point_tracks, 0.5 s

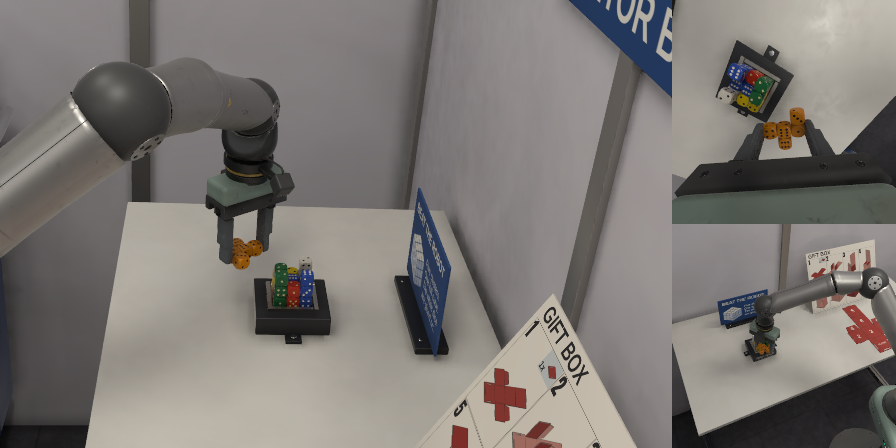R -134 35 1445, -9 87 48, -75 26 -61, 56. Base. Camera 843, 9 -87 -48
0: (246.9, 173.6, 1.388)
1: (263.8, 240.0, 1.468)
2: (222.2, 254.2, 1.422)
base: (0.000, 0.000, 0.000)

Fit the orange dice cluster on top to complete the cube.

0: (256.5, 168.6, 1.382)
1: (274.7, 240.2, 1.452)
2: (230.0, 244.7, 1.429)
